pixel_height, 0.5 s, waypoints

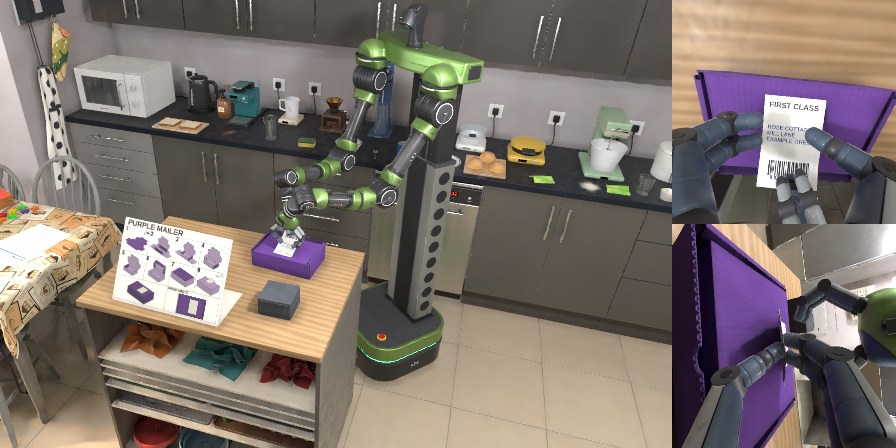R -137 1130 1774, 11 39 -91, -15 -90 -40, 0, tips 0 -7 145, 12 6 146, -12 5 146. L -146 1139 1700, 1 100 1, -94 0 35, 41, tips 0 29 130, 12 -28 130, -12 -28 130. Base. Camera 1249, 2 52 85, 100 -4 0

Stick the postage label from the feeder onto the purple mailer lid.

R290232117503500499500t500509495i500492496m500490496 L284252068500499501501t500500500i500500500m500500501 B500500500
